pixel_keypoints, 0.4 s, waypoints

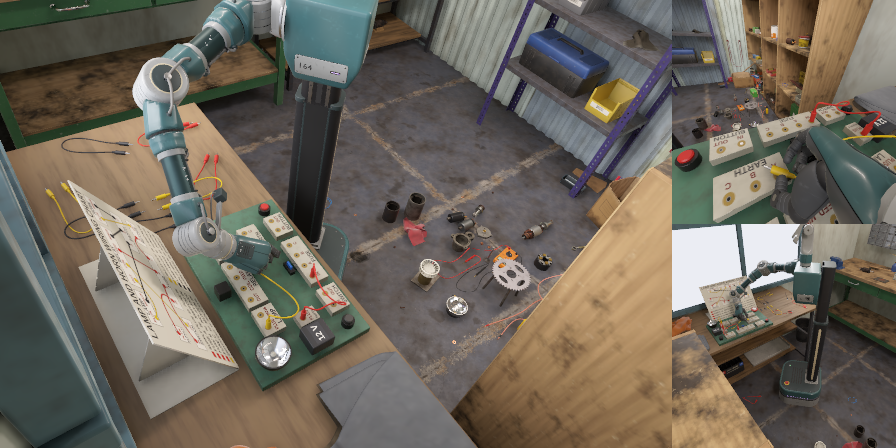R -188 70 1207, -4 19 98, 98 21 0, 8, tips 18 31 107, 18 64 108, 7 43 74, -10 40 66, -21 39 60. Base. Camera 1791, 14 -66 -74

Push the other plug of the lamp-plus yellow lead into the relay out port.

R416533503416541502429545502t500500500m500500500r500499499l501500499 B500500499
